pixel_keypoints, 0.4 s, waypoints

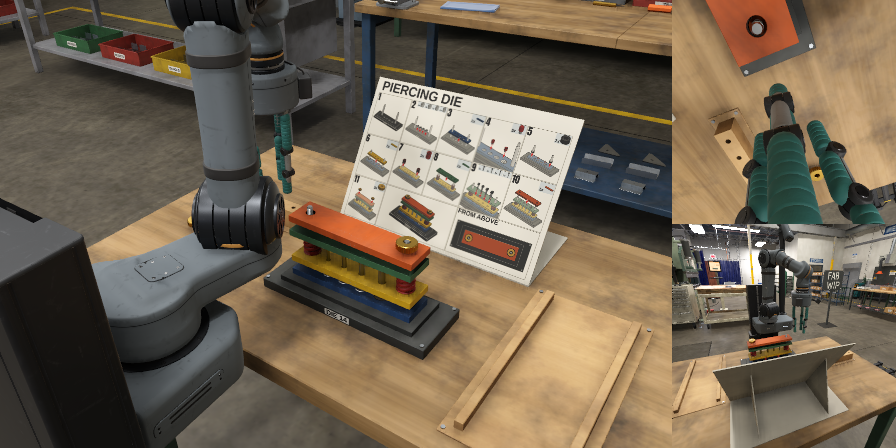R -104 -77 1074, 4 85 53, -26 52 -81, 42. Base. Camera 686, -3 -85 -53

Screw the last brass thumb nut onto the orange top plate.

R395348569402426564405449567 B500500500
